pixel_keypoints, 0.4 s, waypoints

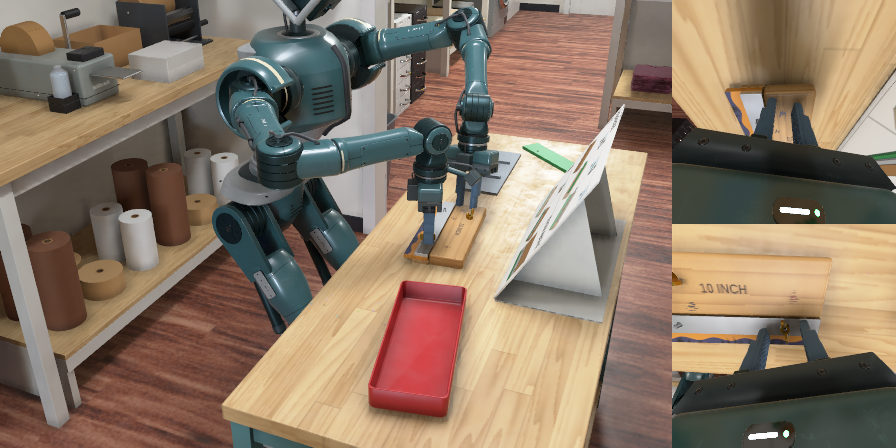R 189 17 1507, 3 89 46, -11 46 -88, 42. L 293 -50 1646, -5 96 28, 81 20 -55, 22. Base. Camera 760, -3 -89 -46

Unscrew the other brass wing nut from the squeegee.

R592432500590508489590516512 L634390501638471501619465503 B500500500
